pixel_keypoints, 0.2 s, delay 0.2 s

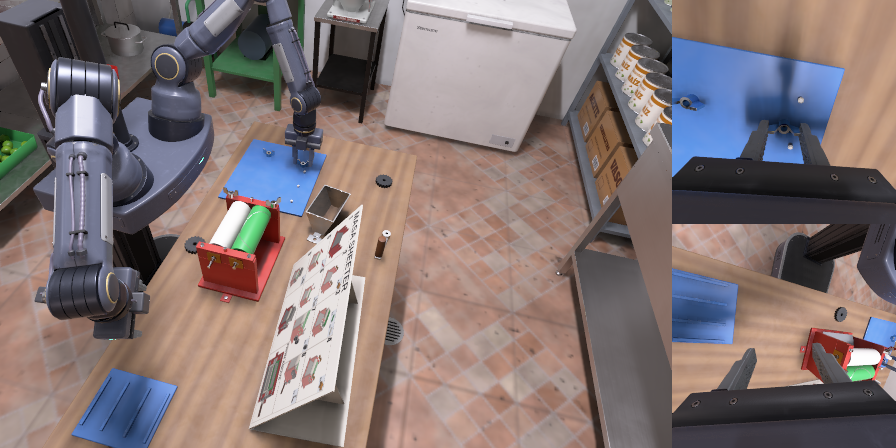R -365 158 804, -11 30 95, -3 -95 30, 72. L -106 -203 1416, -9 67 73, 98 17 -4, 39. Base. Camera 933, 8 -67 -73

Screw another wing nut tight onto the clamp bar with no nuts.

R277614500 L468354494473402494460399494
